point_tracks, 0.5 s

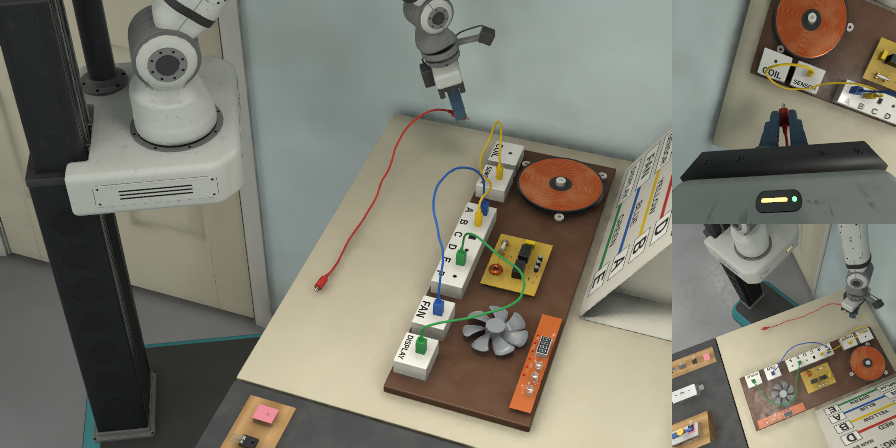R 229 -213 2084, 31 71 64, 5 66 -75, 13. Base. Camera 1399, -4 -75 -66
0: (441.9, 57.0, 2.007)
1: (456.7, 103.5, 2.096)
2: (459.1, 113.7, 2.072)
base: (0.000, 0.000, 0.000)

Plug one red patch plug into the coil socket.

0: (491.5, 50.1, 1.994)
1: (486.4, 99.7, 2.085)
2: (482.8, 105.8, 2.073)
